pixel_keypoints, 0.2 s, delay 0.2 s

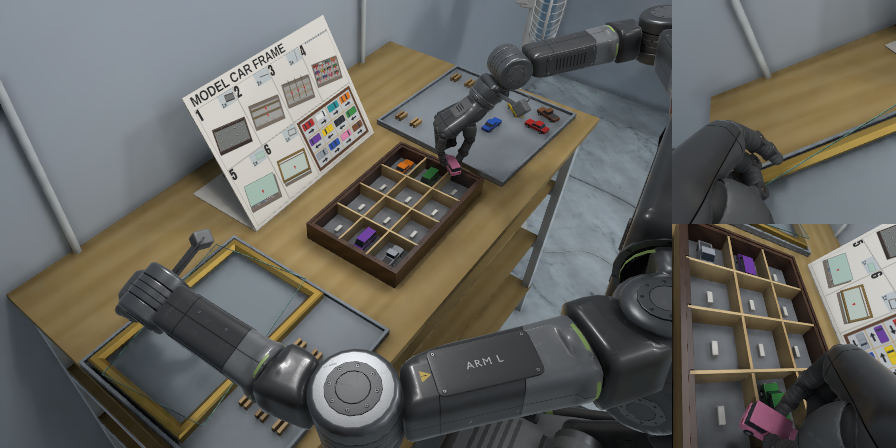R 245 -137 1250, 3 71 71, -97 19 -15, 7, tips 15 31 124, 16 59 125, 6 45 62, -10 41 56, -22 41 51. L -269 137 960, 19 49 85, 82 39 -41, 55, tips 15 1 124, 15 -94 125, 6 -44 74, -10 -40 66, -22 -39 60. Base. Camera 868, -1 -71 -71

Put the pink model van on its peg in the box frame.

R610359464607431463598429470t501513496i502487495m500500500r500502499l500500500 L301578500352637501321609499t500500500i500500500m500500499r500500500l500500500 B500500500
